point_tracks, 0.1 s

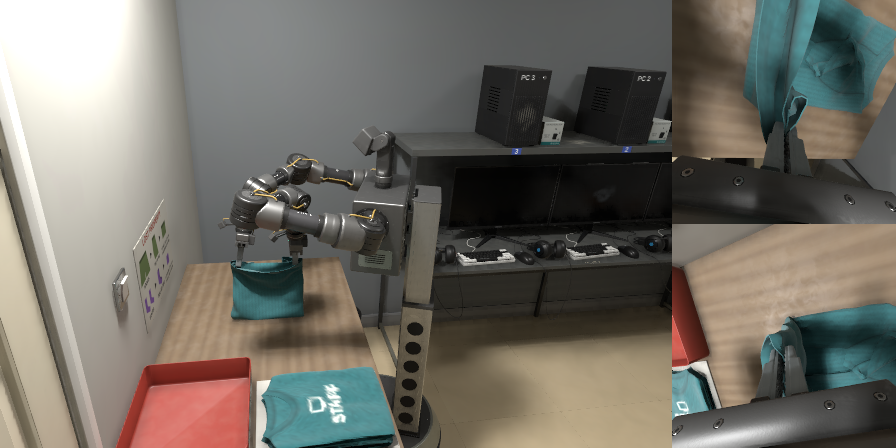R -366 146 1680, -18 98 13, -17 -16 97, 6. L -156 140 1704, -6 80 60, -14 -60 79, 3. Base. Camera 1025, 2 -92 -39
0: (242.6, 230.8, 1.665)
1: (237.7, 262.6, 1.668)
2: (238.0, 260.9, 1.693)
10: (294.3, 235.0, 1.633)
11: (294.0, 257.6, 1.713)
12: (294.4, 261.6, 1.695)
base: (0.000, 0.000, 0.000)

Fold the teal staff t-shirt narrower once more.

0: (243.1, 229.0, 1.683)
1: (238.2, 260.5, 1.685)
2: (238.5, 258.8, 1.712)
10: (294.3, 233.2, 1.650)
11: (294.1, 255.9, 1.729)
12: (294.4, 259.3, 1.714)
